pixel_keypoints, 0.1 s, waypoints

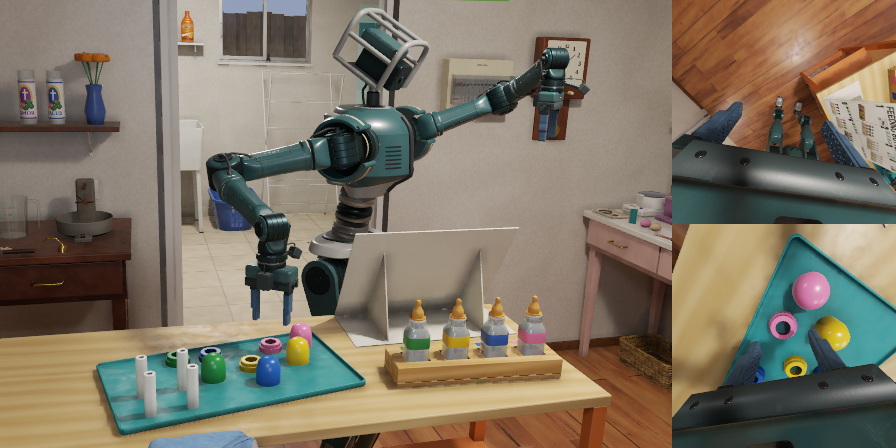R -146 210 1595, -3 97 25, 93 12 -34, 65. L 596 -251 1995, -3 97 25, -48 20 -86, 110. Base. Camera 689, 3 -97 -25

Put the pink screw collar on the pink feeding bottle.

R434580504417651502452659507 L713302500 B500500500
